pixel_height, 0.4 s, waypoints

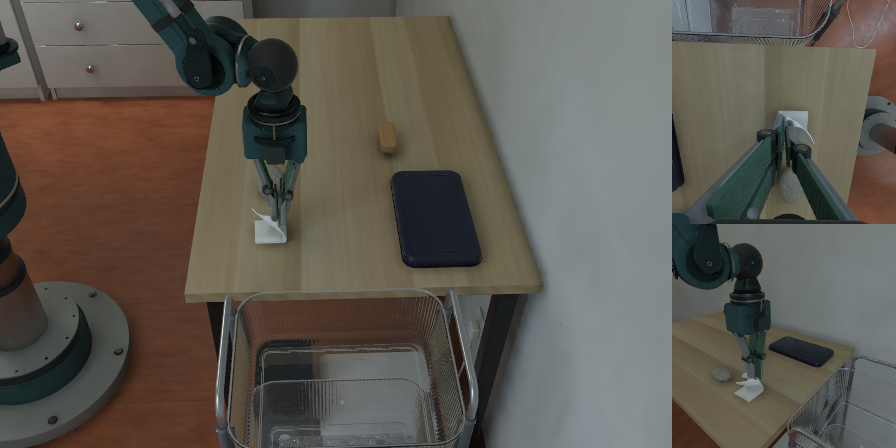R -102 869 975, -1 100 0, -100 -1 -5, 2. Camera 940, 0 68 73, 100 -1 0

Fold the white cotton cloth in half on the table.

R300214047500499499498
